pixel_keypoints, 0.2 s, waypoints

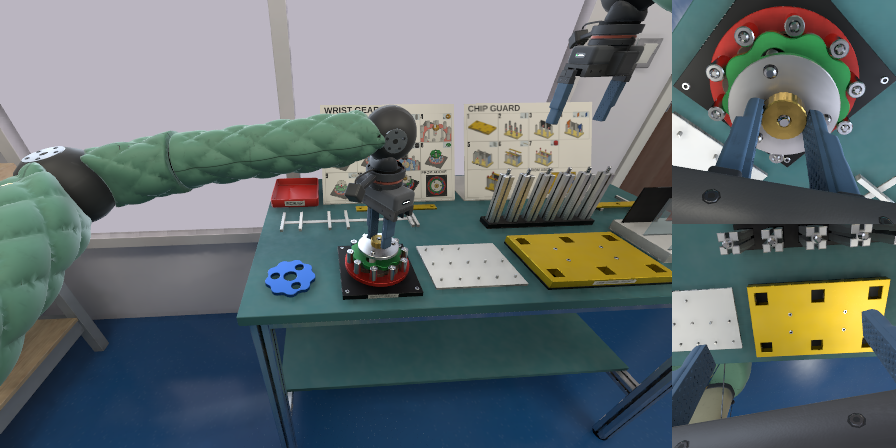R 493 -220 567, 0 84 54, 97 -13 19, 110. L 89 27 569, 1 84 54, -55 -45 70, 31. Base. Camera 423, 0 -84 -54

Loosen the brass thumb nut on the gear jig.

R770234499 L547438499533515483550522518 B500500500
